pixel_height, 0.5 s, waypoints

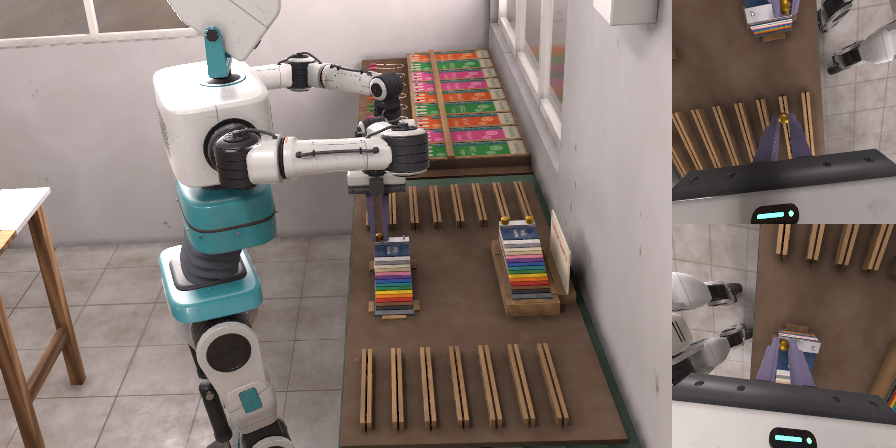R 34 954 1775, 0 100 0, 100 0 -5, 17. L 73 914 1960, 0 100 0, -100 0 5, 17. Base. Camera 1039, -3 46 89, 100 7 0

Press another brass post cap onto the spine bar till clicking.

R379234085500500500515 L390184125500500500483 B500500500
